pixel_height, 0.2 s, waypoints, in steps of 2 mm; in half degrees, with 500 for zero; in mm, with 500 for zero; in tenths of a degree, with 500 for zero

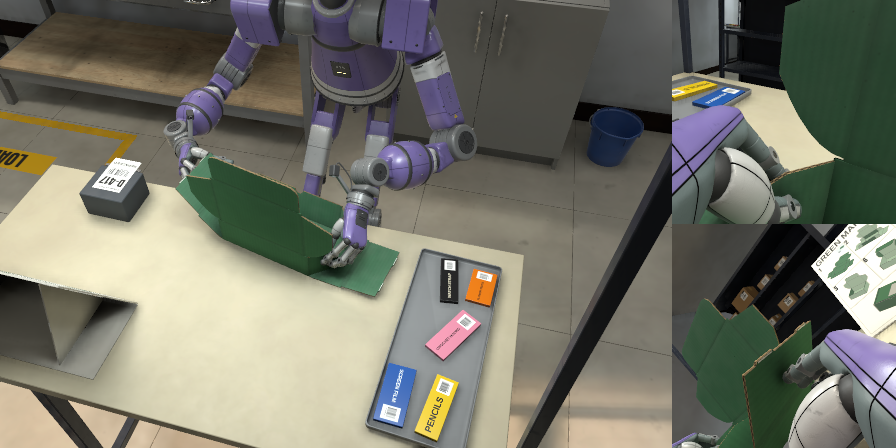R -323 1039 1129, 89 6 -46, -43 -27 -86, 96, tips 15 -13 123, 21 101 126, 4 107 125, -13 107 121. L -40 1068 864, -61 73 -30, -28 15 95, 0, tips 16 -40 124, 21 -53 126, 5 -50 124, -13 -46 121. Base. Camera 1916, -1 74 67, 100 2 0

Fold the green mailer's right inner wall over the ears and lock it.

R216173437485503504500t500500500i500505499m500499500r500500500 L325258424501500500500t500471485i498523489m500505498r501503498 B500500500
